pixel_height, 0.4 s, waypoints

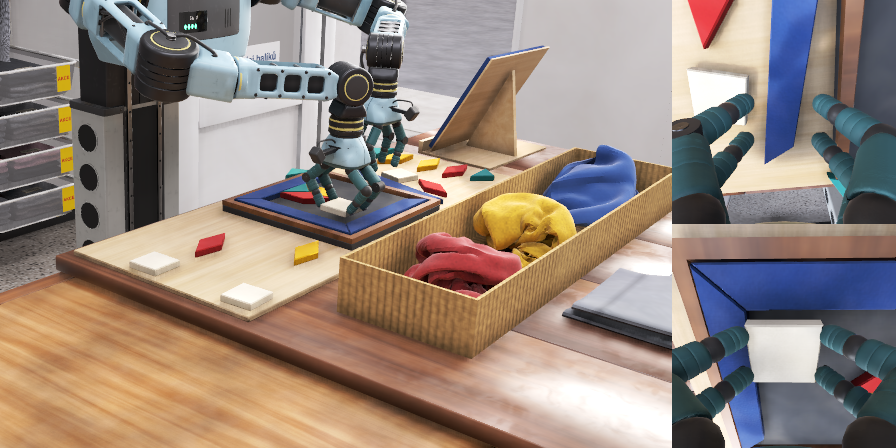R 38 548 1611, 0 100 0, -81 0 59, 49, tips 19 -32 116, 19 33 117, -19 33 117, -19 -33 117. L 111 537 1883, 0 100 0, -70 0 -72, 45, tips 19 30 131, 19 -31 131, -19 -35 132, -19 33 131. Base. Camera 594, 2 34 94, 100 -5 0

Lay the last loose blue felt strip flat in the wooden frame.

R341207046500500500484t500503499i500494499m500495499r500505499 L377163050500510500494t500498500i500503500m500506499r500496500 B500500500
